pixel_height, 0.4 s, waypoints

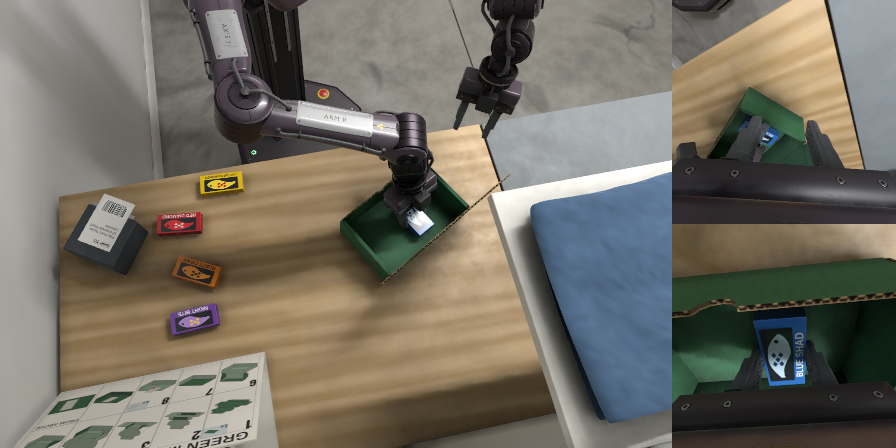R 180 1027 381, 18 96 -21, 76 0 65, 44. L 290 882 524, -11 96 -27, 94 1 -33, 51. Base. Camera 1054, 1 94 33, 100 -1 0

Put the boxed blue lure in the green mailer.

R411215019499500500490 L471126171 B500500500
